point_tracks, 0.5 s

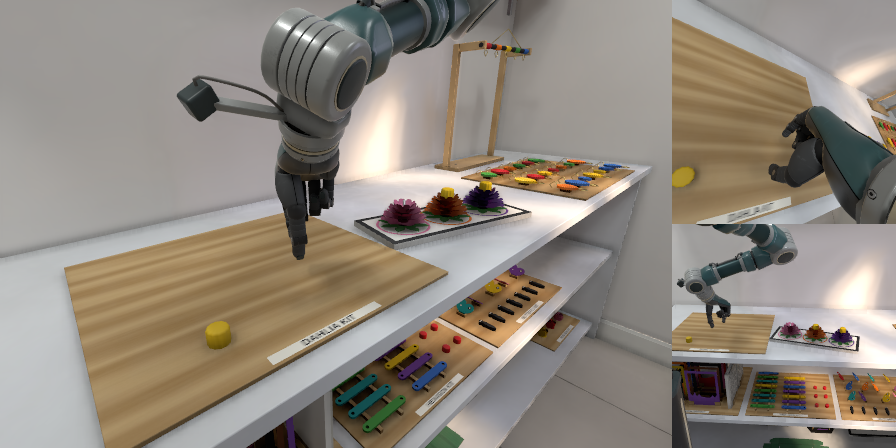R -52 19 450, 0 94 33, -21 -32 92, 31, tips 15 15 124, 15 79 125, 6 43 74, -9 41 65, -21 39 59. Base. Camera 261, -2 -94 -35
0: (290.5, 143.0, 0.411)
1: (296.9, 244.9, 0.427)
2: (292.8, 230.6, 0.474)
3: (0.015, 0.015, 0.124)
4: (0.015, 0.079, 0.125)
5: (0.006, 0.043, 0.074)
6: (-0.009, 0.041, 0.065)
7: (-0.021, 0.039, 0.059)
base: (0.000, 0.000, 0.000)

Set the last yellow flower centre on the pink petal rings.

0: (223.9, 175.2, 0.347)
1: (239.9, 292.2, 0.366)
2: (234.3, 271.0, 0.411)
3: (0.016, 0.015, 0.124)
6: (-0.010, 0.041, 0.065)
